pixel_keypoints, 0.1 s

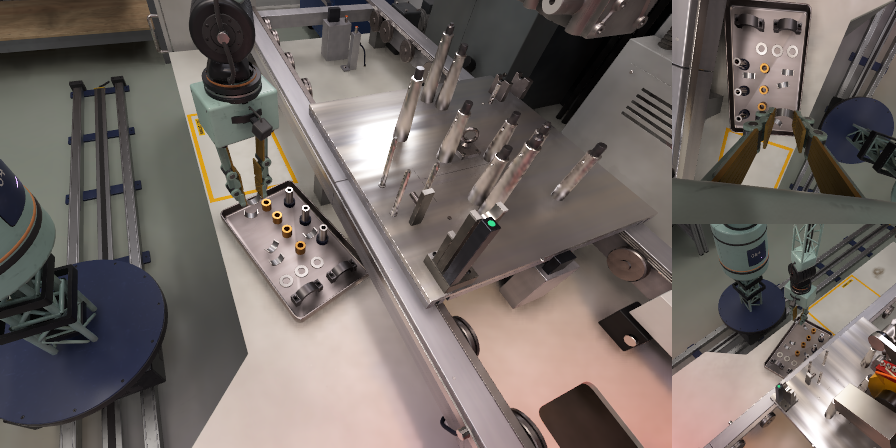R -185 -74 740, -8 61 79, -82 41 -40, 35. Base. Camera 727, 9 -61 -79

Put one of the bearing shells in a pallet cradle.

R409367461427432464405444467
